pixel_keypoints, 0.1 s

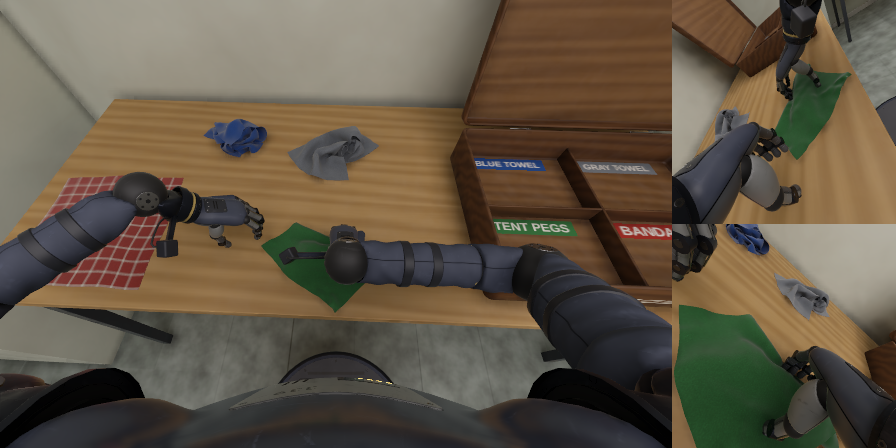R 6 79 666, 0 55 84, 4 -84 55, 77, tips 15 1 124, 21 93 125, 4 92 125, -13 94 121, -27 91 108. L -216 33 627, 0 53 85, -92 32 -20, 50, tips 15 -14 125, 21 -80 125, 4 -80 125, -12 -80 122, -28 -82 109. Base. Head 0 58. Camera 621, 0 -53 -85

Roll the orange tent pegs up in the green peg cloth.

R502508504501573506502524500t500504500i500497500m500496501r500495500l500495501 L388475500392527501420513499t499500500i500500500m500500500r500500500l500500500 B500500500 E500500
